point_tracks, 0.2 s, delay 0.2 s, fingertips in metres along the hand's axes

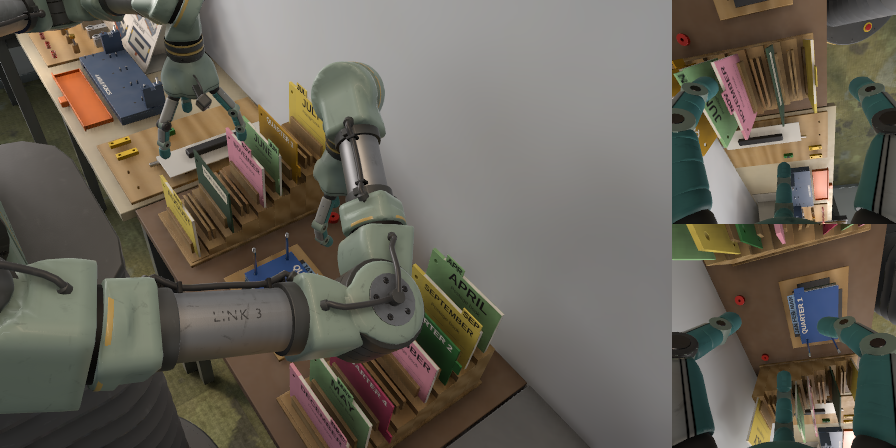R 15 -5 868, 0 66 75, -99 -10 9, 83, tips 0 -56 147, 40 23 146, -40 23 146. L -246 -168 983, -5 68 73, -58 57 -58, 138, tips 0 77 147, 67 -39 146, -66 -38 147. Base. Camera 870, 5 -68 -73
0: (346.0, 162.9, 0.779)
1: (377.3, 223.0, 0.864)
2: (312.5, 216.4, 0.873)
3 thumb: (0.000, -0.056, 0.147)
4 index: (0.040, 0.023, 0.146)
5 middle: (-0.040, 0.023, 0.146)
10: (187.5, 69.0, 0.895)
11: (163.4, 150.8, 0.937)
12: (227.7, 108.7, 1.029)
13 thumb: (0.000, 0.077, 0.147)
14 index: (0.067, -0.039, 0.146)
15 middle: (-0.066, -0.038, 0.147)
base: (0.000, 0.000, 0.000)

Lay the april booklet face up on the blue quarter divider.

0: (426.1, 163.5, 0.722)
1: (441.1, 227.9, 0.807)
2: (395.0, 217.0, 0.822)
3 thumb: (0.000, -0.038, 0.147)
4 index: (0.024, 0.013, 0.146)
5 middle: (-0.024, 0.014, 0.147)
10: (187.7, 69.1, 0.895)
11: (163.4, 151.0, 0.937)
12: (227.8, 108.8, 1.029)
14 index: (0.067, -0.038, 0.146)
15 middle: (-0.067, -0.038, 0.146)
